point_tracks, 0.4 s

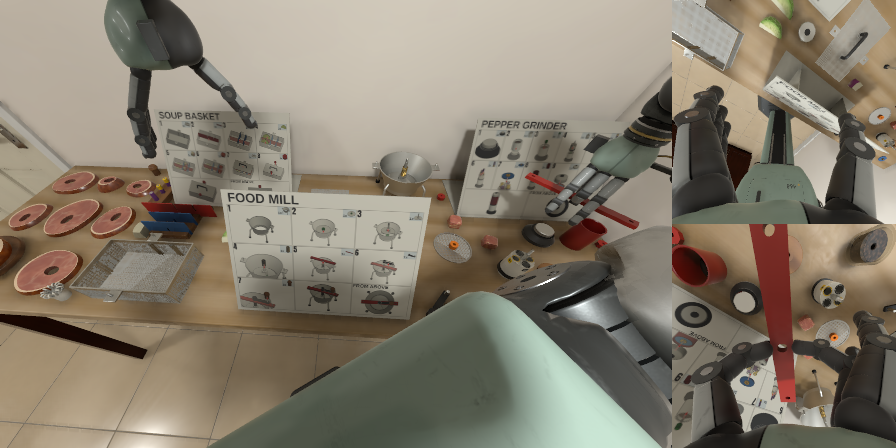R 556 -57 520, -4 66 75, -79 44 -43, 19, tips 0 -21 129, 23 82 143, 0 16 130, -23 83 143. L -212 -149 350, 0 64 77, 89 -34 29, 126, tips 0 76 145, 23 -74 147, 0 -74 147, -23 -74 147. Base. Camera 568, 0 -64 -77
0: (626.9, 151.6, 0.430)
1: (577.4, 195.0, 0.528)
2: (571.7, 201.6, 0.511)
3: (0.000, -0.021, 0.129)
4: (0.023, 0.082, 0.143)
5: (0.000, 0.016, 0.130)
6: (-0.023, 0.083, 0.143)
10: (151.3, 26.9, 0.258)
11: (246.6, 118.0, 0.371)
12: (146.3, 138.8, 0.329)
13: (0.000, 0.076, 0.145)
14: (0.023, -0.074, 0.147)
15: (0.000, -0.074, 0.147)
16: (-0.023, -0.074, 0.147)
base: (0.000, 0.000, 0.000)

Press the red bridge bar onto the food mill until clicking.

0: (566.6, 132.0, 0.463)
1: (528.2, 177.0, 0.558)
2: (526.5, 181.5, 0.545)
3: (0.000, -0.018, 0.127)
4: (0.023, 0.081, 0.143)
5: (0.000, 0.012, 0.128)
6: (-0.023, 0.083, 0.142)
10: (151.2, 26.8, 0.258)
11: (246.7, 118.0, 0.371)
12: (146.3, 138.8, 0.328)
